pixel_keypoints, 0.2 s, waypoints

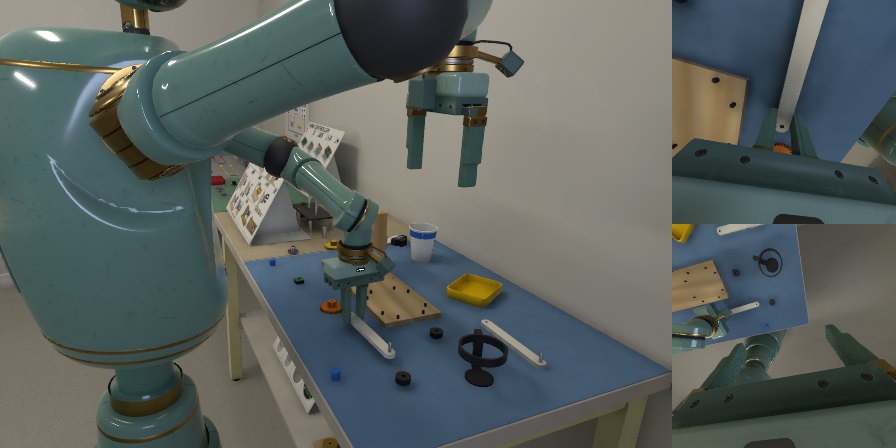R 136 -74 631, -2 95 30, 39 28 -88, 110. L 35 182 955, -1 95 30, -90 12 -42, 19. Base. Camera 486, 2 -95 -30

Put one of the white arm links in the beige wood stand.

R609274500 L519530491511616493524612489 B500500500
